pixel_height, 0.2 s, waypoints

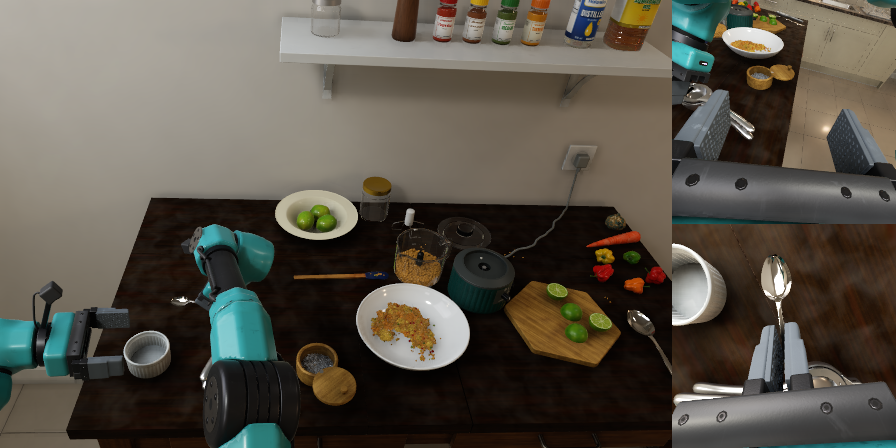R -222 855 824, -53 83 17, 24 -5 97, 7. L -315 731 601, 97 10 20, 20 0 -98, 91. Camera 949, 4 61 79, 100 -6 0

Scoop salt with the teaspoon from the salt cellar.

R230300114499489487493 L118340219
